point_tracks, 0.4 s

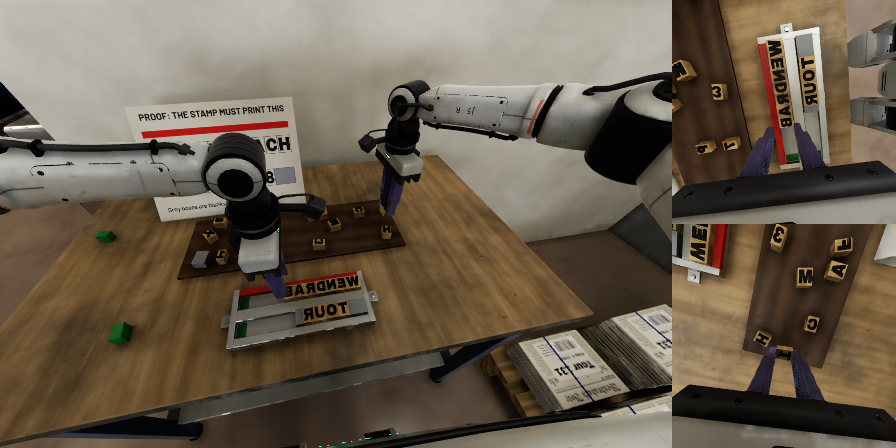R 137 -47 601, 0 69 72, -28 -69 67, 29. L -109 114 444, 1 69 72, 17 71 -68, 37. Base. Camera 465, 0 -70 -72
0: (394.4, 166.1, 0.514)
1: (390.1, 211.3, 0.584)
2: (382.2, 199.6, 0.617)
10: (265.4, 242.4, 0.357)
11: (280.0, 293.8, 0.424)
12: (279.8, 268.2, 0.463)
base: (0.000, 0.000, 0.000)

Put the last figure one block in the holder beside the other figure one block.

0: (375.3, 177.9, 0.461)
1: (377.2, 222.7, 0.539)
2: (361.4, 216.0, 0.555)
10: (231.3, 221.9, 0.374)
11: (249.9, 274.5, 0.441)
12: (252.5, 251.3, 0.480)
